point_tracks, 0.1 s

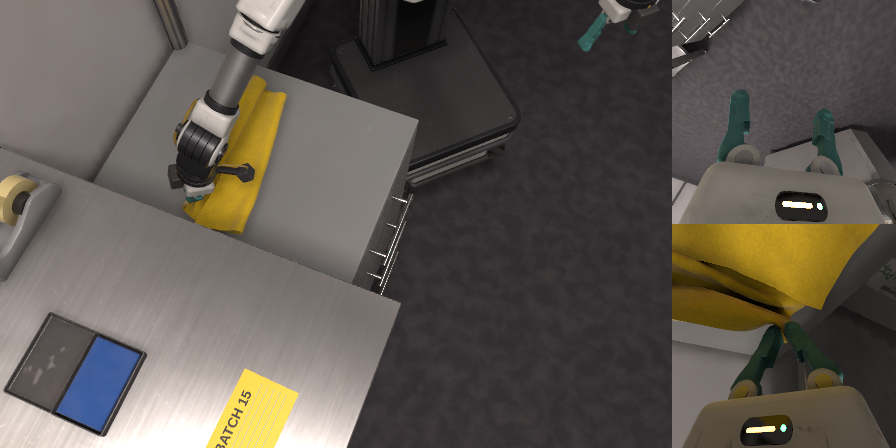R -264 -59 1138, -29 36 89, 30 92 -27, 3. L 443 -309 1007, 1 38 93, 92 -36 14, 72. Camera 1207, -1 -38 -93
0: (197.2, 161.7, 1.032)
1: (189.6, 185.2, 1.141)
2: (192.6, 196.3, 1.135)
10: (640.6, -22.0, 0.896)
11: (631.8, 23.8, 1.014)
12: (583.1, 42.0, 1.001)

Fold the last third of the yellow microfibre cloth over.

0: (214.9, 172.7, 1.032)
1: (202.4, 191.9, 1.141)
2: (203.2, 202.4, 1.135)
10: (640.6, -22.0, 0.896)
11: (631.7, 23.9, 1.014)
12: (583.0, 42.0, 1.001)
